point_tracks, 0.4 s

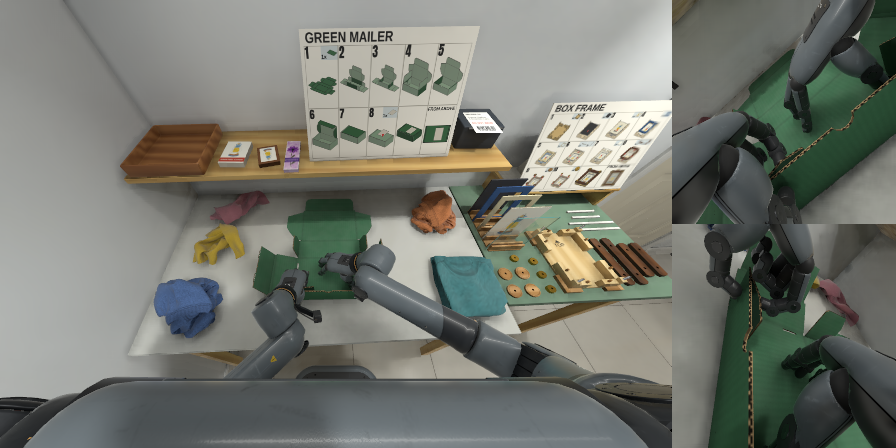R 3 178 742, -2 58 81, -87 -41 27, 96, tips 17 -13 122, 29 105 124, 6 107 124, -18 108 121. L -106 206 686, 0 56 83, -6 83 -56, 8, tips 18 -28 108, 25 -59 106, 6 -46 65, -13 -41 57. Base. Head 0 53. Camera 715, 0 -60 -80
0: (337.0, 260.4, 0.645)
1: (351.7, 285.0, 0.727)
2: (321.0, 268.6, 0.758)
3: (0.017, -0.013, 0.122)
4: (0.029, 0.105, 0.124)
5: (0.006, 0.107, 0.124)
6: (-0.018, 0.108, 0.121)
10: (294.4, 276.1, 0.586)
11: (299.8, 294.9, 0.678)
12: (301.1, 285.7, 0.693)
13: (0.018, -0.028, 0.108)
14: (0.025, -0.059, 0.106)
15: (0.006, -0.046, 0.065)
16: (-0.013, -0.041, 0.057)
base: (0.000, 0.000, 0.000)
head: (0.000, 0.926)

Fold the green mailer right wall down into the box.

0: (337.0, 262.0, 0.654)
1: (352.3, 286.8, 0.733)
2: (321.9, 270.9, 0.767)
3: (0.017, -0.012, 0.123)
4: (0.029, 0.106, 0.124)
5: (0.006, 0.107, 0.125)
6: (-0.018, 0.108, 0.120)
10: (287.6, 275.8, 0.586)
11: (294.6, 297.0, 0.674)
12: (293.6, 282.8, 0.698)
13: (0.017, -0.019, 0.108)
14: (0.026, -0.072, 0.108)
15: (0.006, -0.045, 0.070)
16: (-0.013, -0.040, 0.062)
